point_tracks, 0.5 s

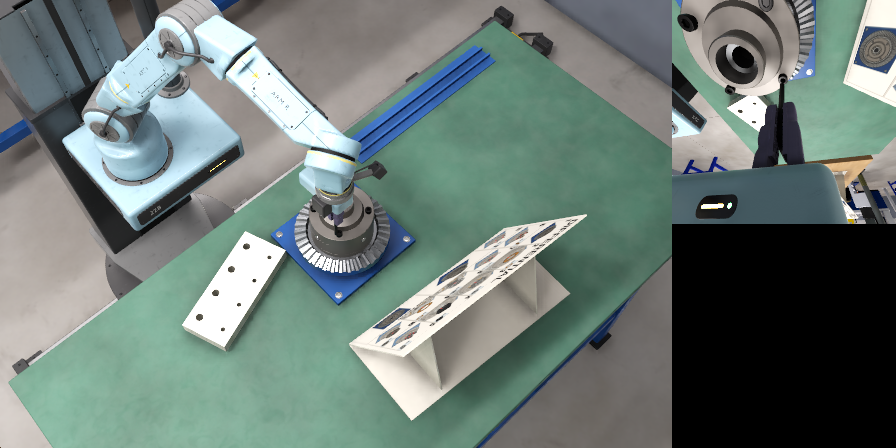R 1 -13 1457, 3 53 85, 68 61 -41, 5. Base. Camera 1453, -4 -49 -87
0: (333.2, 179.2, 1.355)
1: (330.7, 212.1, 1.462)
2: (339.9, 220.2, 1.452)
base: (0.000, 0.000, 0.000)

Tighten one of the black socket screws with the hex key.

0: (334.2, 180.1, 1.358)
1: (332.5, 213.1, 1.464)
2: (338.2, 220.6, 1.455)
